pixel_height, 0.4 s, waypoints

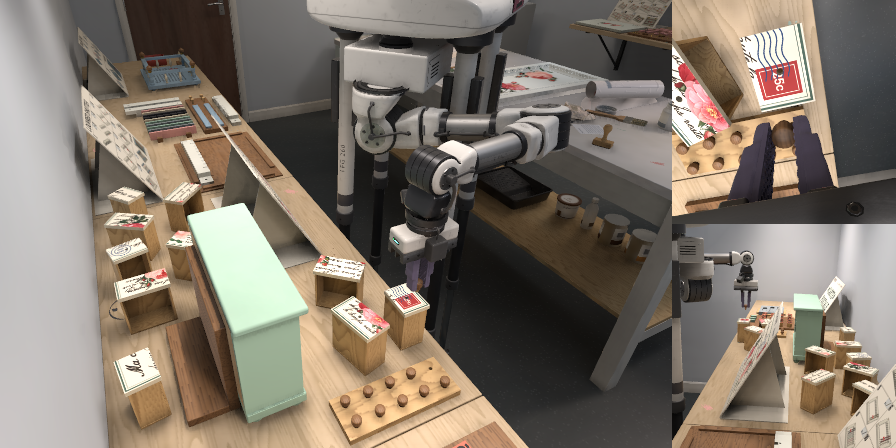R 149 546 637, 0 100 -1, 90 0 45, 16. Base. Camera 718, 0 55 83, 100 0 0

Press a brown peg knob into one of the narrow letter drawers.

R407275159500500500484
